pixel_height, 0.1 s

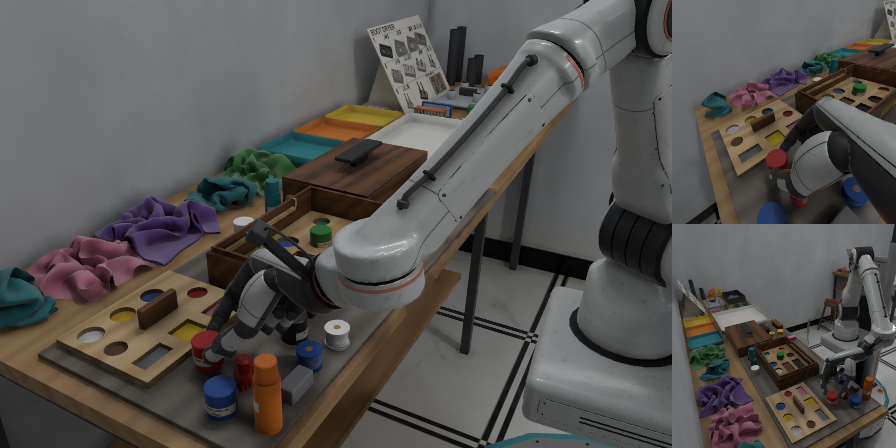R -154 479 633, -65 76 -8, -13 -1 99, 16, tips 21 42 177, 22 96 178, 9 62 95, -14 58 85, -30 58 77. Camera 536, 0 44 90, 100 -1 0

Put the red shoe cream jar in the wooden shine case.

R214323081500500500485t501509498i501491498m500500496r500501496l500501497
